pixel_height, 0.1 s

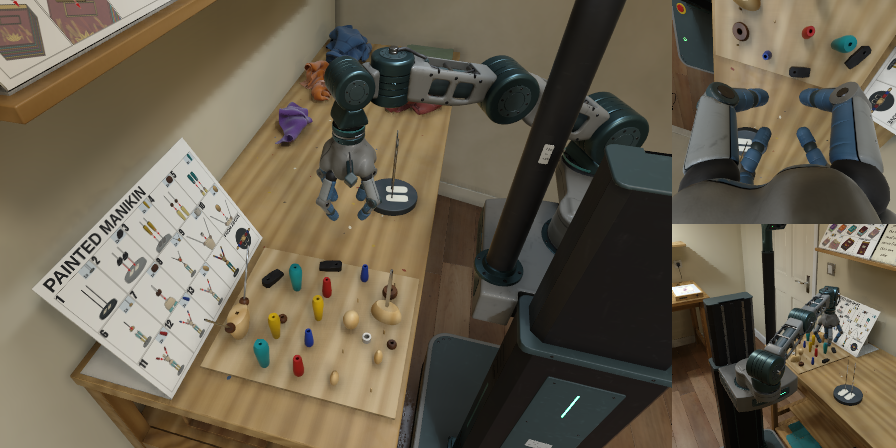R 23 582 685, 1 100 0, -72 0 69, 62, tips 0 -40 157, 40 0 157, 0 40 157, -40 0 157. Base. Camera 758, 0 68 73, 100 0 0

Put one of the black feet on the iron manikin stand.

R339222130500503501481t500504500i496500500m500496500r504500500
